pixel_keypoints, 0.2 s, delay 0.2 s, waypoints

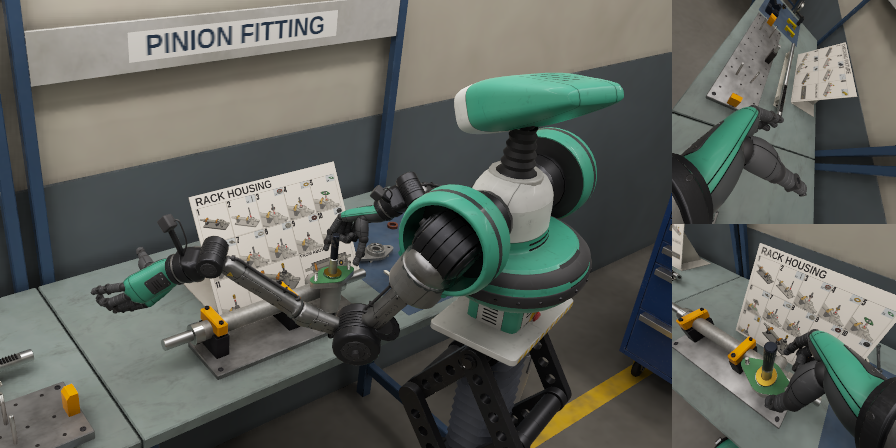R 13 65 1742, -34 93 15, -76 -37 53, 50, tips 15 1 124, 15 90 127, 6 44 74, -10 40 66, -21 39 60. L -425 95 1483, -66 -14 74, 60 -68 41, 96, tips 15 12 123, 21 -106 124, 4 -106 125, -13 -107 122, -28 -104 102. Base. Camera 1091, 8 -87 -49

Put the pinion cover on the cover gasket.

R539437538531513540513499535t500511487i500493488m500500500r500500500l500500500 L313588500305540500263601500i500500500m500500500 B500500500
